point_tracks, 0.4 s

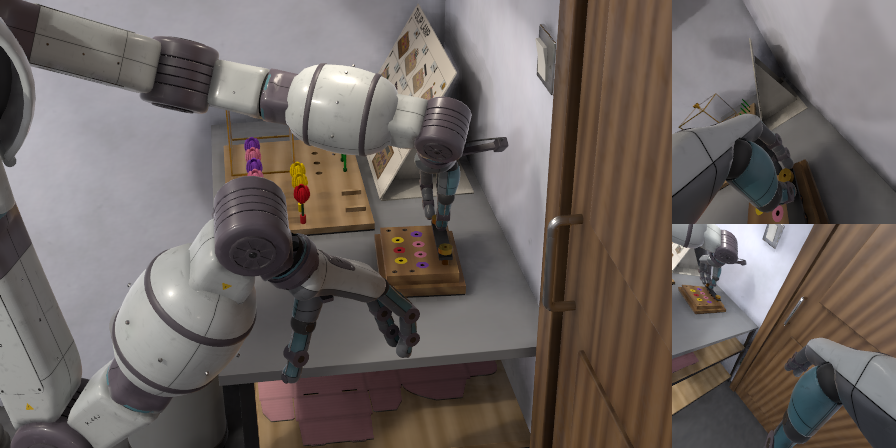R 12 159 1370, 3 87 49, 90 -23 36, 119, tips 21 -13 152, 30 130 154, 6 130 155. L 186 -19 2030, 4 87 49, 15 48 -86, 20, tips 22 -35 153, 34 -75 155, 9 -77 154. Base. Camera 1068, -3 -87 -49
0: (341.8, 269.3, 1.311)
1: (292.5, 368.6, 1.346)
2: (395.0, 337.3, 1.395)
3: (0.021, -0.013, 0.152)
4: (0.030, 0.130, 0.154)
5: (0.006, 0.130, 0.155)
10: (438.1, 153.0, 1.971)
11: (440.1, 217.9, 2.013)
12: (435.1, 207.4, 2.047)
13: (0.022, -0.035, 0.153)
14: (0.034, -0.075, 0.155)
15: (0.009, -0.077, 0.154)
base: (0.000, 0.000, 0.000)

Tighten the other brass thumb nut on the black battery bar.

0: (341.3, 268.7, 1.312)
1: (292.0, 368.0, 1.346)
2: (394.5, 336.8, 1.395)
10: (435.4, 153.6, 1.970)
11: (431.9, 215.7, 2.022)
12: (438.1, 211.3, 2.035)
13: (0.025, -0.068, 0.142)
14: (0.031, -0.058, 0.148)
15: (0.008, -0.061, 0.147)
